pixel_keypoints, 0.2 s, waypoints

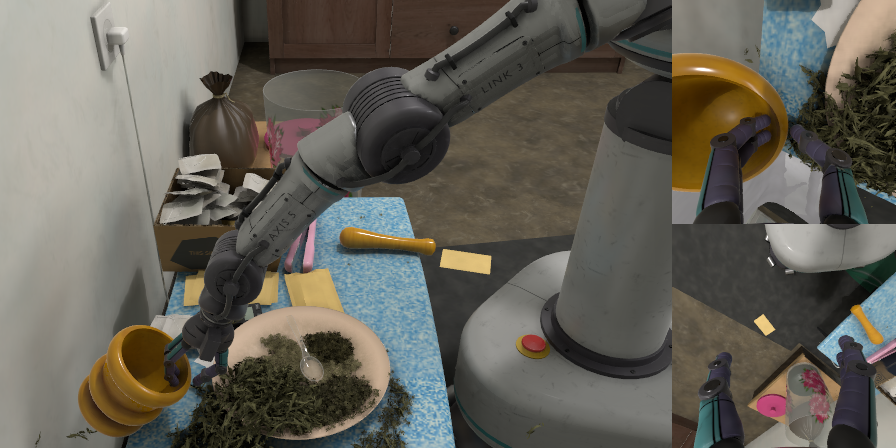R 331 -261 1030, 0 83 56, -69 40 -60, 83, tips 0 -50 96, 8 49 97, -8 49 97. L -172 180 754, -40 78 48, 91 27 32, 15, tips 0 11 96, 8 -16 97, -8 -15 98. Camera 643, 0 -83 -56

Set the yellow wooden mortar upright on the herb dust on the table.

R718143499 L381614495360728494335720495t500503500i500504499m500503499
